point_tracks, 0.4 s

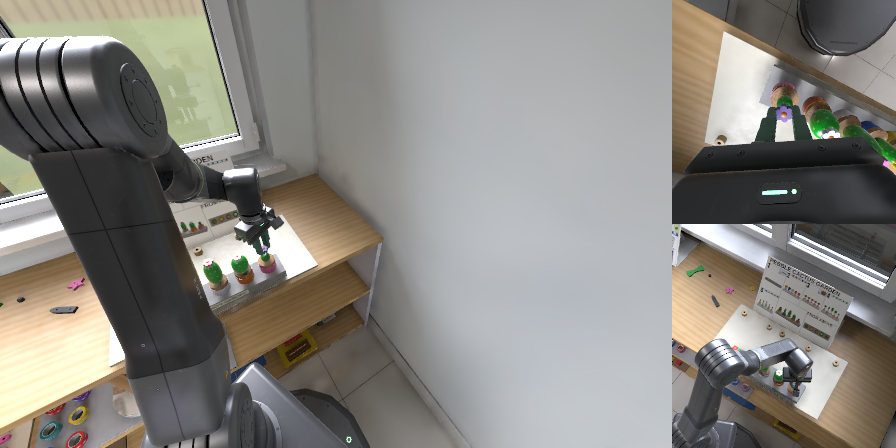R -218 70 750, 0 73 68, -47 60 -65, 21. Base. Camera 701, 0 -73 -69
0: (253.3, 216.5, 0.668)
1: (266.5, 242.0, 0.764)
2: (257.4, 251.2, 0.737)
base: (0.000, 0.000, 0.000)

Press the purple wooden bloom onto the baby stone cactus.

0: (252.9, 217.6, 0.669)
1: (265.1, 244.0, 0.762)
2: (258.2, 251.0, 0.742)
